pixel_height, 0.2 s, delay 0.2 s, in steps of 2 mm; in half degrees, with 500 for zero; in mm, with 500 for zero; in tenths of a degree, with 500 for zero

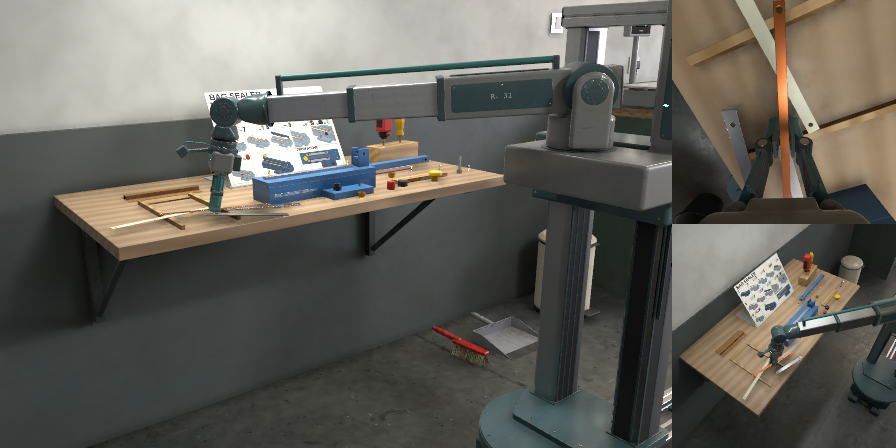R -301 380 1527, -19 98 -5, -28 0 96, 11. Base. Camera 1227, 0 27 96, 100 1 0

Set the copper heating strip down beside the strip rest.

R205194433500500500489 B500500500
